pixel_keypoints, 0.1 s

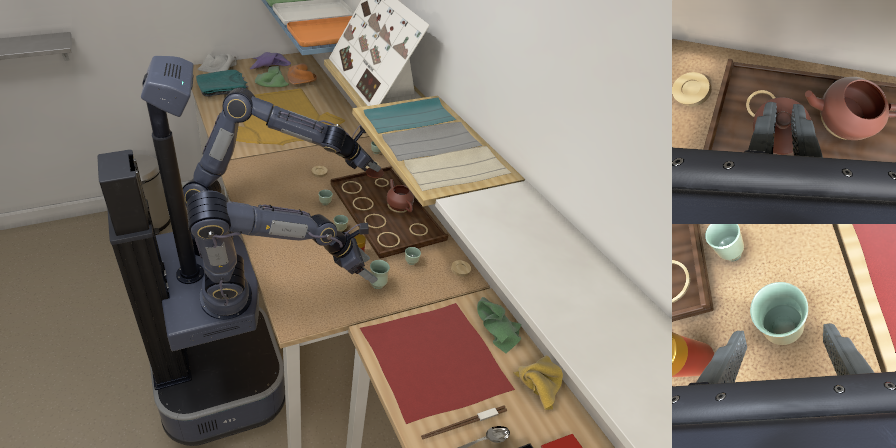R 95 128 1565, 60 50 62, 21 65 -73, 76. L 136 -202 1881, 65 32 69, 43 60 -68, 15. Base. Camera 1993, 3 -76 -65

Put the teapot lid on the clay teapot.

R507535500527547500536582500 L525399489548421491546417487
